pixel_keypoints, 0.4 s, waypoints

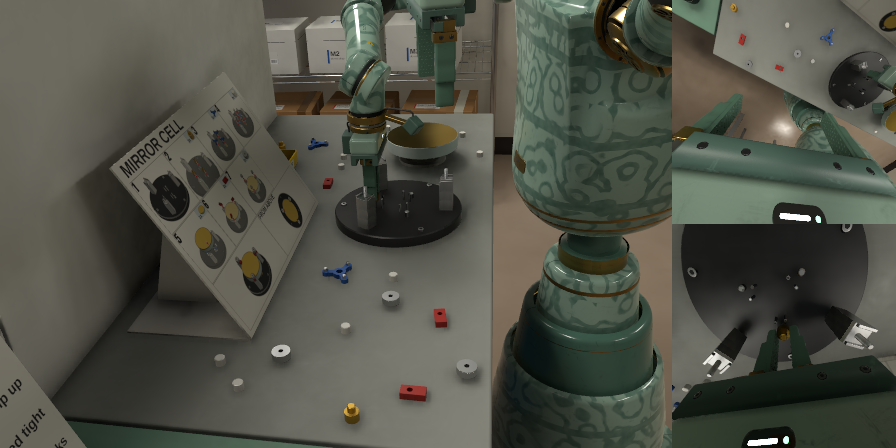R 66 -60 1229, 8 88 47, -20 48 -85, 17. L 118 -172 811, 8 88 48, -6 -47 88, 110. Base. Camera 587, -8 -88 -48

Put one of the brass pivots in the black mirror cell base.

R531364504536452498534460510 L596135500
